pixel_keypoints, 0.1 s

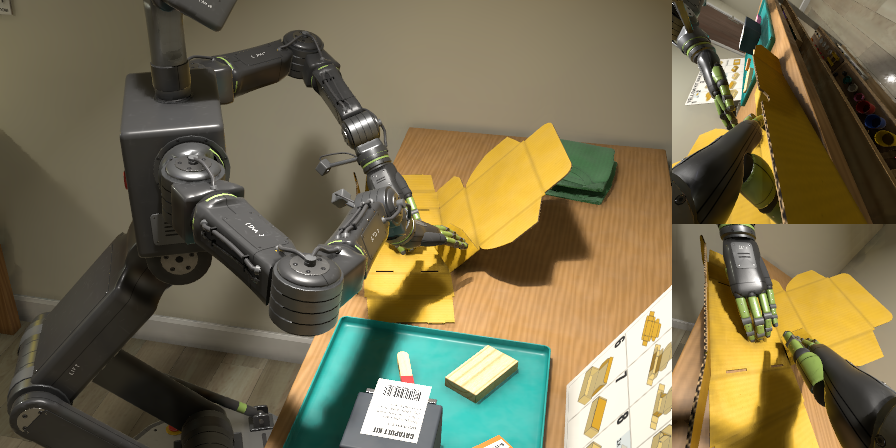R 142 85 1546, 8 82 56, 67 -46 58, 28, tips 55 104 75, 27 141 100, 4 154 101, -18 145 97, -40 124 84. L 135 17 1732, 47 75 47, -6 -50 86, 96, tips 15 36 106, 21 -130 108, 4 -130 108, -13 -130 105, -30 -124 85. Base. Camera 1732, -2 -86 -50

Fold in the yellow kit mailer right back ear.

R576486501568580500586559502t500500500i500503496m500499502r500500500l500501499 L540448501562491503570537504t500500500i503512507m500500500r500500500l500499499 B500500500
